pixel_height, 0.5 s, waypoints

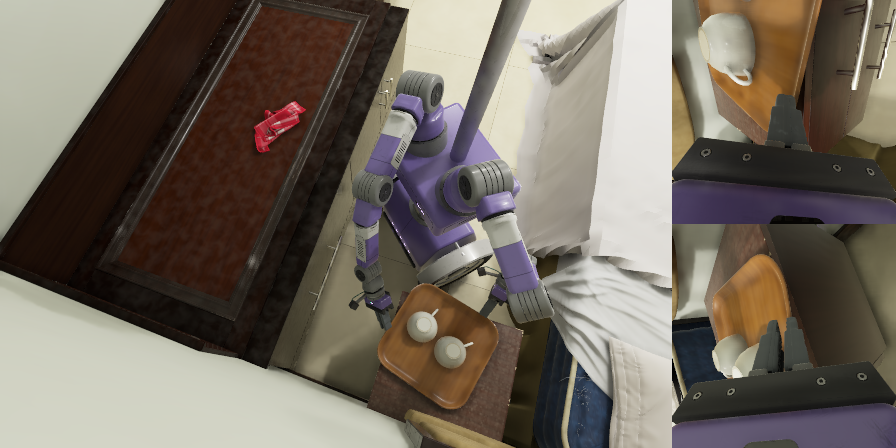R 53 1432 188, 25 66 -71, -60 68 42, 9. L 397 1433 226, -42 68 -60, 41 74 54, 0. Camera 1478, -8 93 37, 100 8 0

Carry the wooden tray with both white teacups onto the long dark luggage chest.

R385324034500495493514 L486314037502498501520
